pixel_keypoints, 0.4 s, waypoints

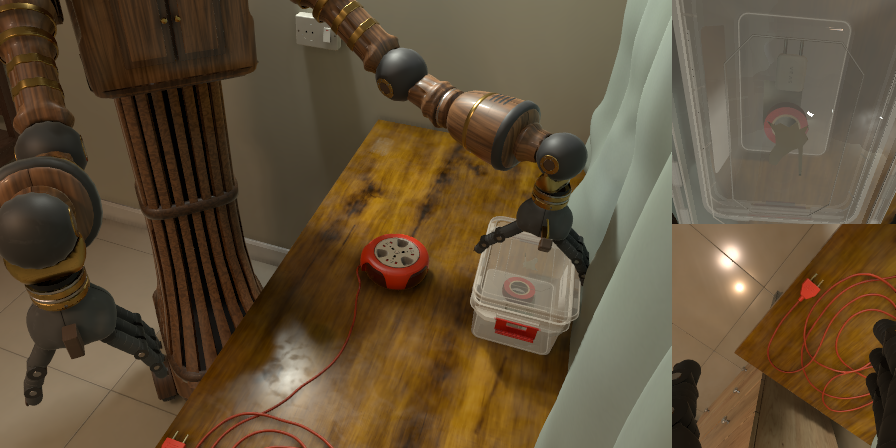R -298 187 710, 0 77 63, 92 -25 31, 126, tips 0 -75 145, 23 74 147, 0 74 147, -23 74 147. L 363 74 1054, 1 78 63, -94 -21 28, 126, tips 0 97 130, 23 -93 134, 0 -93 134, -23 -93 134. Camera 852, 0 -77 -63

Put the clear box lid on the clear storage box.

R234623500 L706484506652545506733573506t500486509i500505504m500505504r500507504
